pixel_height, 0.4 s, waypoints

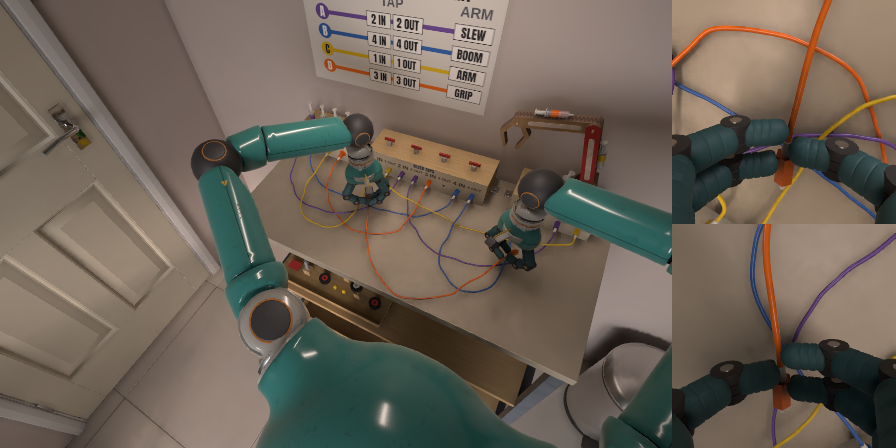R 287 766 456, -2 100 4, -49 -4 87, 2, tips 0 -11 129, 12 6 131, -12 9 131. L -8 768 650, 5 100 -2, -99 5 -9, 2, tips 0 11 129, 12 -5 130, -12 -10 131. Base. Camera 826, -10 79 60, 99 12 0

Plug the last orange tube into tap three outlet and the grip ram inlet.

R526234058503457499498t500503498i500499500m500497498 L418196060503549496498t500498499i500501499m500503498 B500500500
